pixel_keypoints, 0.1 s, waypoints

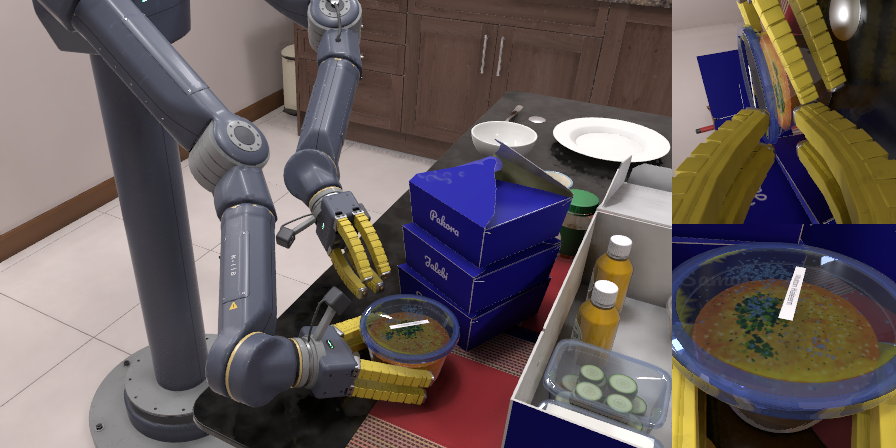R 99 188 912, 89 4 46, 39 48 -79, 104. L 57 90 966, 41 73 -54, -15 64 75, 17. Camera 660, 0 -86 -52

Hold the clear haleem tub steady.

R493701500549658496587734504 L503501500534595499538578502
